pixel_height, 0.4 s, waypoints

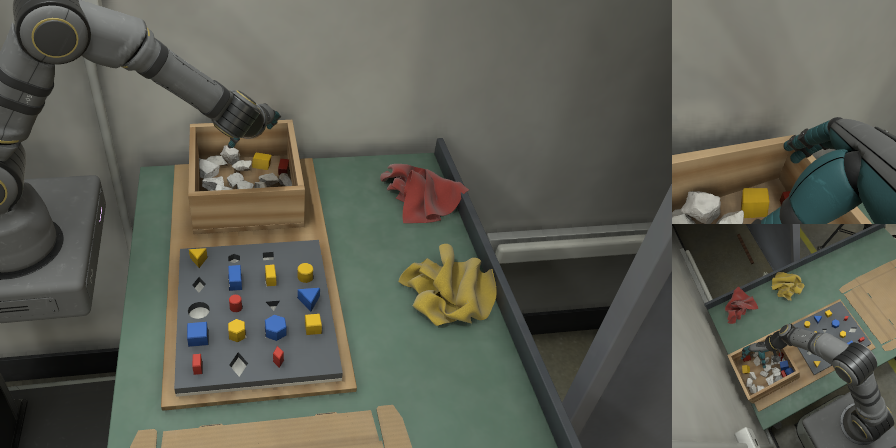R -133 755 1087, -31 86 40, 67 -9 73, 81, tips 13 -7 104, 18 90 104, 4 86 106. Base. Camera 897, 3 67 74, 100 -5 0

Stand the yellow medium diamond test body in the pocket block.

R249133137508508500485t500511500i500490501m500492500
